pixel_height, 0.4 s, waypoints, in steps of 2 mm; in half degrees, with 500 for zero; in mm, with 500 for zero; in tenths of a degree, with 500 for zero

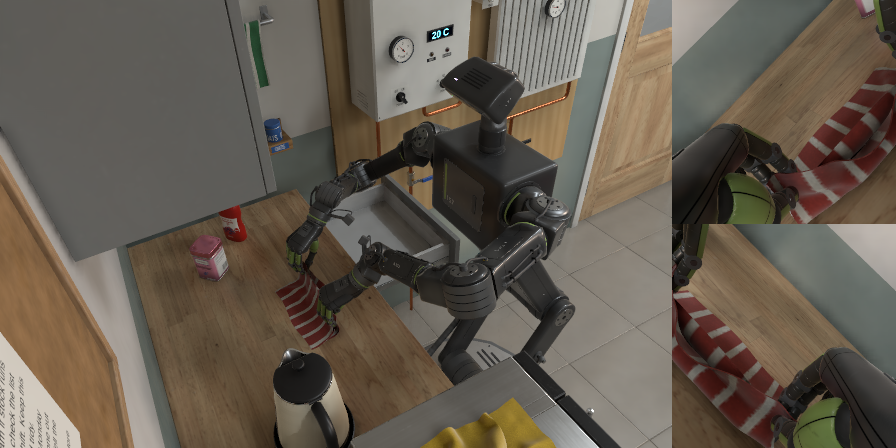R -183 1029 1091, -10 99 -11, -73 -15 -67, 0, tips 15 44 122, 18 59 125, 4 56 124, -13 52 122, -27 55 110. L -102 1026 910, -14 99 -1, 98 14 16, 0, tips 18 -48 121, 27 -59 126, 4 -53 124, -12 -51 122, -28 -53 109. Base. Camera 2002, -6 62 78, 100 9 0

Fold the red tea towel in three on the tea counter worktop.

R300264495t505525487i502480492m501493497r500501500l500500500 L327311496500500500500t501476486i494520492m500507497r500498500l500499500 B500500501
